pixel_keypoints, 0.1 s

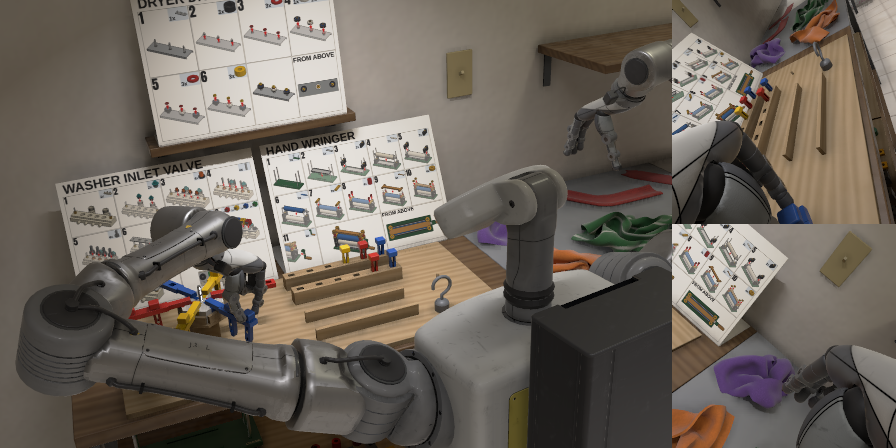R 528 -139 1563, 8 90 42, -46 -34 82, 104, tips 9 -10 133, 25 112 135, 7 113 135, -11 113 131. L -157 156 1359, 4 89 45, -63 37 -68, 8, tips 16 -33 134, 17 -65 136, 7 -49 68, -11 -46 60. Base. Camera 826, -8 -90 -42

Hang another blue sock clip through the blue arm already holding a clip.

R757314500t500500500 L406541500406634499419622501t499504500i500495500m500501500r500500501 B500500500
